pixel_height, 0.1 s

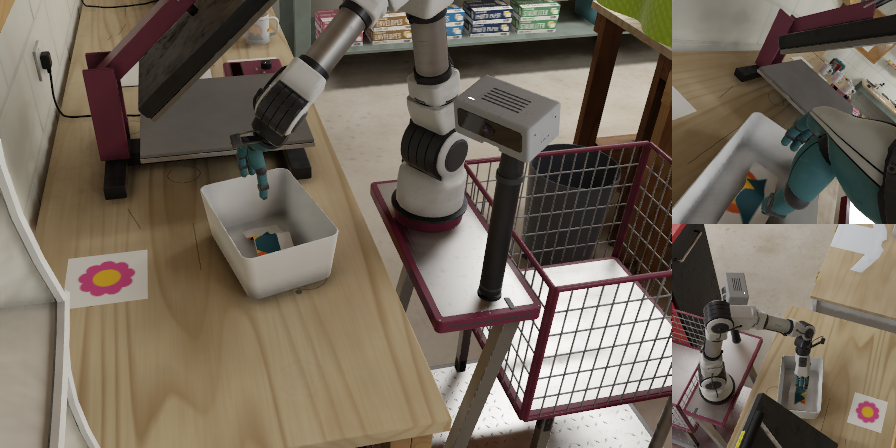R -152 744 1193, -1 100 2, -45 -2 89, 73, tips 15 3 124, 21 90 126, 4 90 125, -13 91 122. Camera 925, 1 58 82, 100 -1 0

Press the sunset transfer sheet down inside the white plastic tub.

R253171201500500500500t500500500i500500500m500500500r500500500
